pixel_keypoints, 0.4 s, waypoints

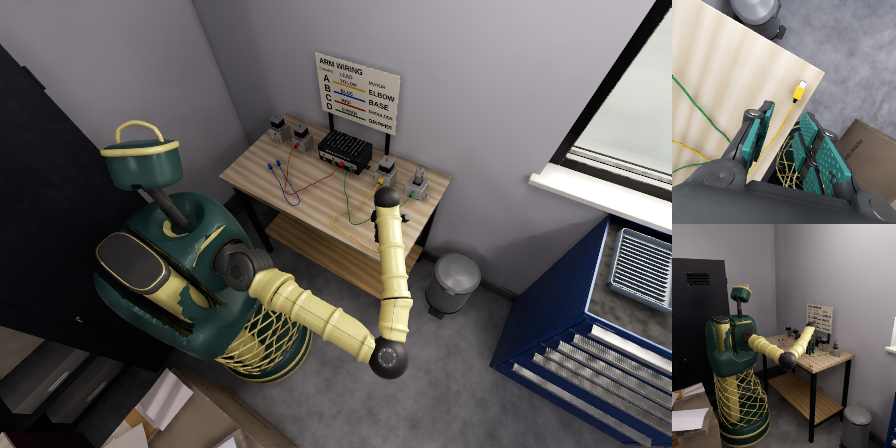R 186 45 1247, 8 55 83, -39 79 -48, 36. Base. Camera 1201, -8 -55 -83

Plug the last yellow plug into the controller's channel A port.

R549509520549524518544541519 B500500500
